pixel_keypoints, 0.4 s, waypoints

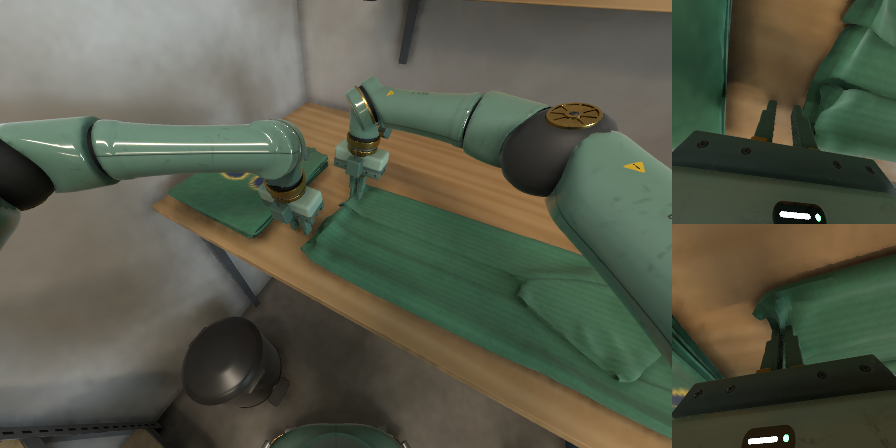R 51 -77 574, -4 69 72, 88 36 -30, 5. L -78 6 504, 6 55 83, 89 36 -30, 22. Base. Head 0 50. Camera 414, 0 -64 -77

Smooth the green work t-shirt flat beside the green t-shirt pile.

R525387501516451499523455503 L453436457473499466458489466 B500500500
